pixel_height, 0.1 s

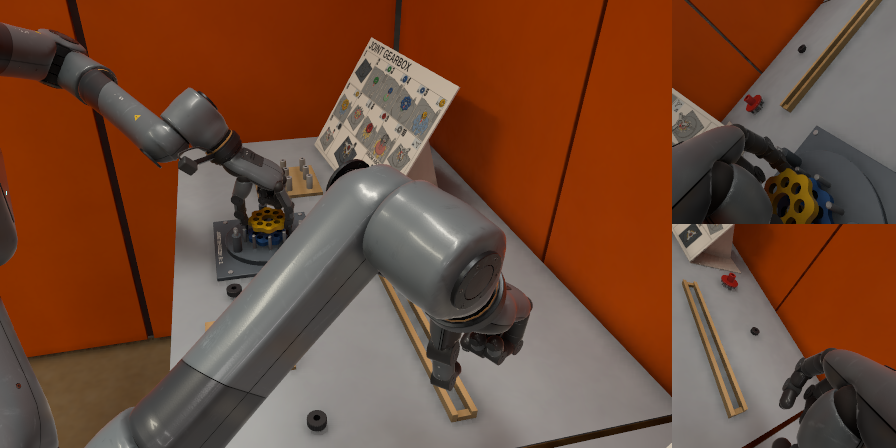R 127 397 387, 0 100 0, 68 0 73, 15, tips 17 24 108, 26 68 109, 6 44 75, -13 40 67. L -127 499 840, 0 100 10, -100 0 0, 41, tips 16 -9 124, 27 -87 125, 6 -44 64, -13 -42 57. Base. Camera 559, 0 52 85, 100 0 0

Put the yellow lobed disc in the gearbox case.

R463362162500500500501i500499500m500500499r500500500 L264218059497497500485t503479498i499520498m500500500r500501500 B500500500
